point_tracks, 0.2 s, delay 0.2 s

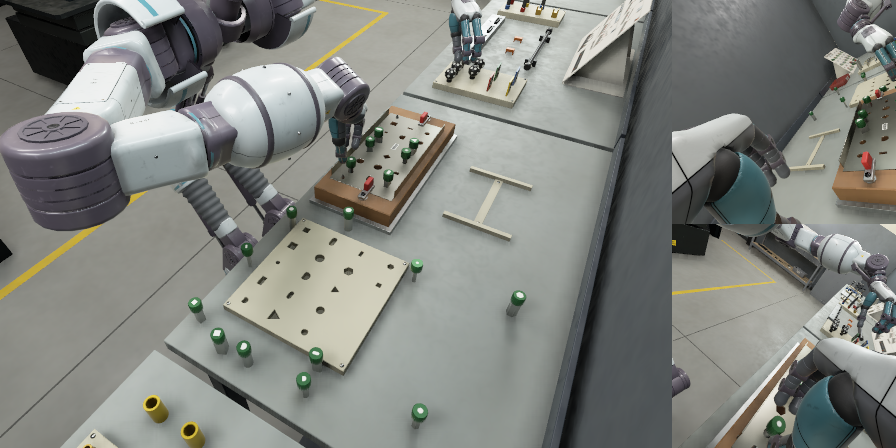R 25 -176 1012, 1 67 74, 32 -70 64, 35, tips 21 30 153, 33 86 155, 9 86 154. L 359 -474 1225, 7 93 36, -14 -35 92, 50, tips 21 -23 154, 30 -93 154, 6 -93 154. Base. Camera 1567, 0 -70 -71
0: (346.1, 102.0, 0.923)
1: (341.9, 154.5, 0.994)
2: (349.1, 140.4, 1.029)
3: (0.021, 0.030, 0.153)
4: (0.033, 0.086, 0.155)
5: (0.009, 0.086, 0.154)
10: (463.8, 7.4, 1.182)
11: (457.3, 54.8, 1.258)
12: (467.6, 54.6, 1.193)
13: (0.021, -0.023, 0.154)
14: (0.030, -0.093, 0.154)
15: (0.006, -0.093, 0.154)
base: (0.000, 0.000, 0.000)

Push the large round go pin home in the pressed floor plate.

0: (311.2, 119.6, 0.864)
1: (311.7, 175.2, 0.932)
2: (314.5, 159.1, 0.970)
4: (0.033, 0.085, 0.155)
5: (0.008, 0.086, 0.154)
10: (463.7, 7.3, 1.181)
11: (457.3, 54.6, 1.257)
12: (467.5, 54.5, 1.193)
